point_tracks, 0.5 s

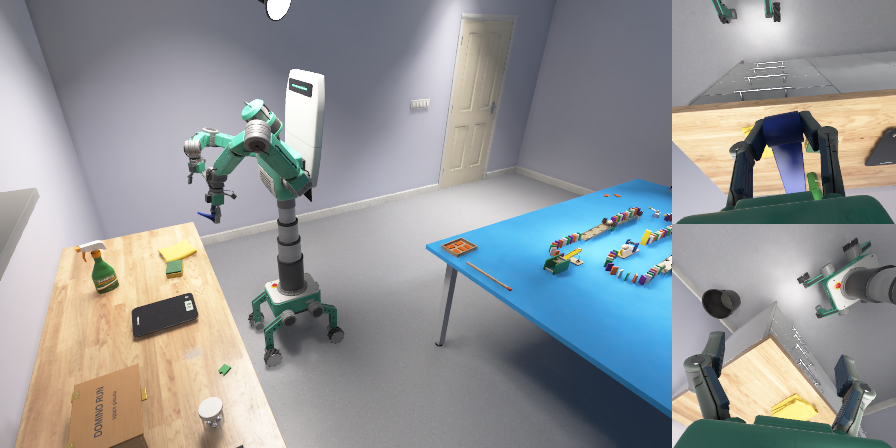R -760 -217 2044, 0 89 46, 95 15 -29, 116. L -573 -23 1736, -14 92 36, 60 37 -71, 37. Base. Camera 1103, 0 -89 -46
0: (195.5, 163.6, 1.989)
1: (189.3, 182.9, 2.064)
2: (209.5, 185.7, 2.024)
10: (215.2, 194.2, 1.693)
11: (216.7, 220.4, 1.715)
12: (212.4, 216.1, 1.756)
base: (0.000, 0.000, 0.000)

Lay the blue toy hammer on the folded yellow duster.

0: (195.4, 163.6, 1.988)
1: (189.2, 182.8, 2.063)
2: (209.5, 185.6, 2.024)
10: (203.9, 202.1, 1.707)
11: (199.0, 227.5, 1.714)
12: (195.6, 224.0, 1.746)
